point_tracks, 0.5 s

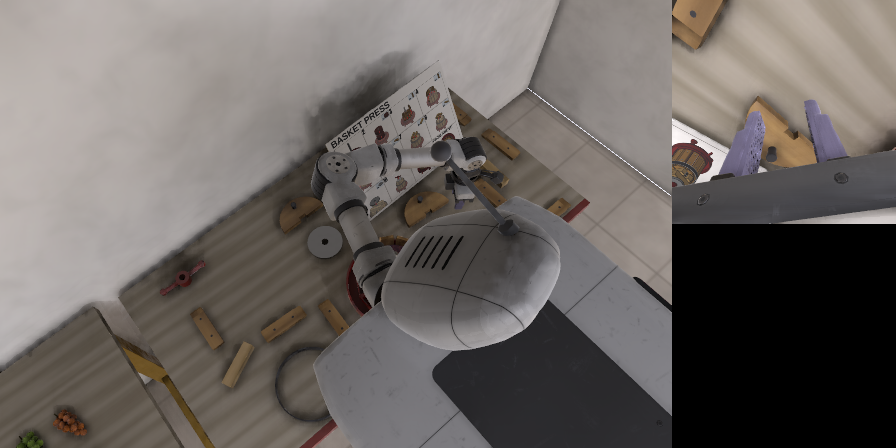R 342 -73 1487, 7 44 89, 4 90 -44, 39. Base. Camera 2147, -8 -44 -90
0: (462.8, 174.9, 1.380)
1: (455.0, 188.1, 1.500)
2: (457.9, 206.4, 1.474)
base: (0.000, 0.000, 0.000)

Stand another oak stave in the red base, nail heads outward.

0: (473.1, 158.0, 1.421)
1: (484.5, 177.2, 1.521)
2: (476.8, 193.2, 1.499)
